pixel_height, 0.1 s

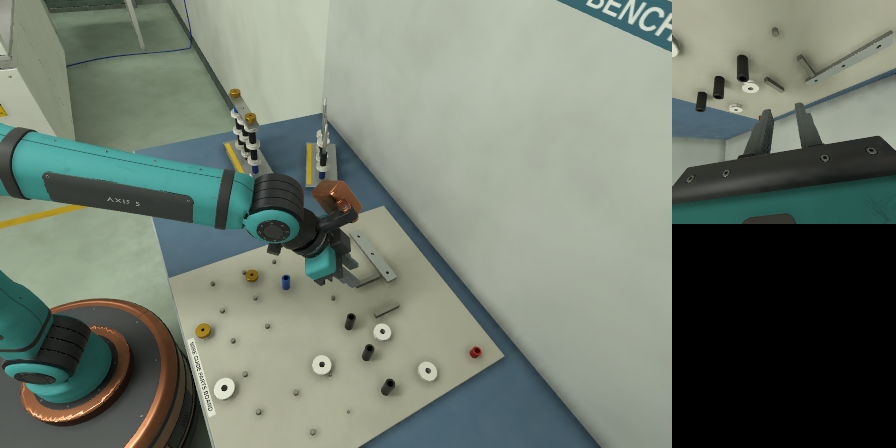R 87 574 377, 63 78 4, -5 -1 100, 29. Base. Camera 701, 7 75 65, 100 -10 0

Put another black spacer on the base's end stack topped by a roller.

R353301098499500500500 B500500500
